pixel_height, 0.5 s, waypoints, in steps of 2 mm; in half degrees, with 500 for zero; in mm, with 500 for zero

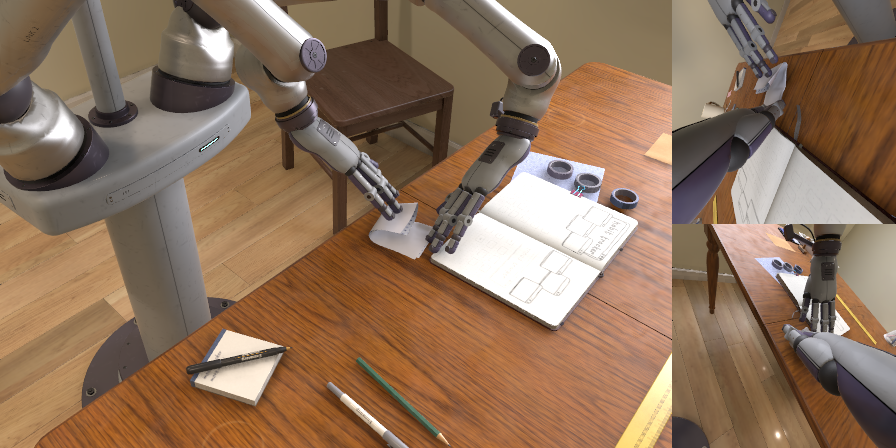R -19 655 835, -17 98 3, 96 18 -21, 34, tips 61 114 82, 33 159 106, 5 170 111, -22 160 106. L 256 688 788, 29 91 -30, 87 -12 48, 35, tips 61 -114 82, 34 -160 104, 6 -172 108, -22 -160 106. Camera 1441, 0 65 76, 100 0 0

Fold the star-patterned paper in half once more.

R327198390502500497501t500500500i500500500m500500500r500499501 L500229379481514491495t500500501i500501500m500510512r500500500
